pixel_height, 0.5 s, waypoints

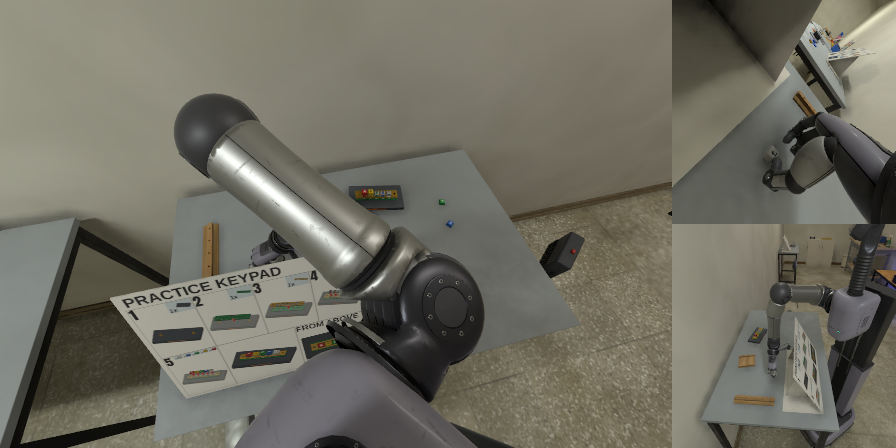R -176 662 252, 0 100 0, -98 0 -19, 14, tips 14 20 90, 14 58 91, 5 37 62, -8 34 55. Base. Head -50 60. Camera 676, 0 86 51, 100 0 0

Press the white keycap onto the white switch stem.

R271269000500502500497t500502501i500499501m500500500r500500501 B500500500
